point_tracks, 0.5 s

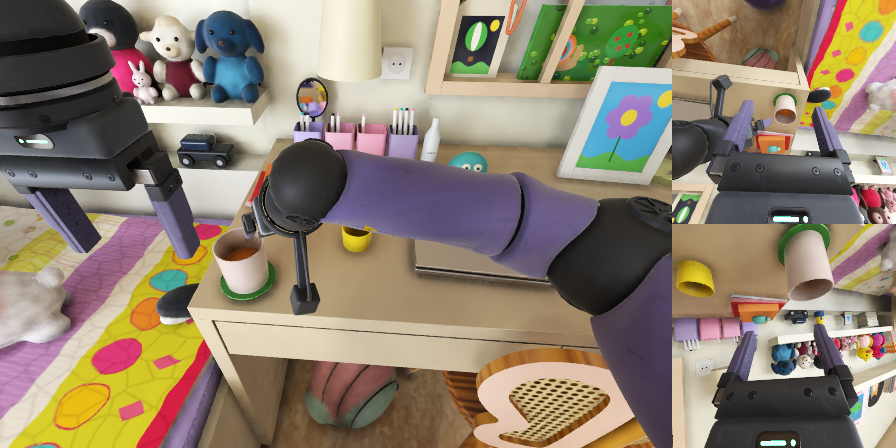R -78 0 404, -32 18 93, -90 24 -36, 66. L -147 9 217, 0 76 65, -100 -5 6, 68. Camera 445, 0 -76 -65
0: (294.4, 200.0, 0.293)
1: (306.9, 215.6, 0.420)
2: (244.4, 230.7, 0.389)
10: (17.7, 45.1, 0.139)
11: (73.5, 232.4, 0.220)
12: (190.1, 238.9, 0.214)

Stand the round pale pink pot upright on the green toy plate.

done
